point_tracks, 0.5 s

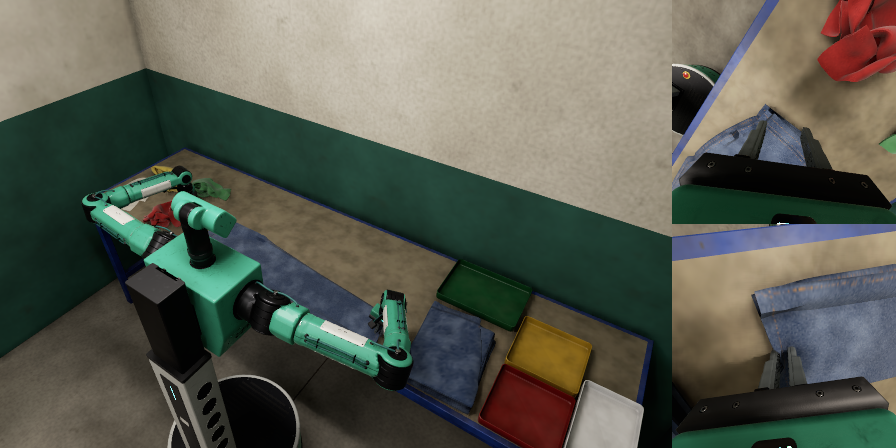R 167 417 1797, -17 69 70, -81 -51 30, 12. L -680 -52 2177, 0 78 63, 8 -63 77, 50. Base. Camera 1470, 0 -78 -63
0: (385.9, 313.6, 1.712)
1: (381.6, 333.1, 1.792)
2: (374.7, 328.3, 1.802)
10: (184.8, 190.8, 2.101)
11: (192.3, 207.3, 2.204)
12: (187.5, 216.4, 2.149)
base: (0.000, 0.000, 0.000)

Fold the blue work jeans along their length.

0: (385.7, 314.2, 1.714)
1: (379.2, 332.1, 1.797)
2: (374.1, 328.4, 1.804)
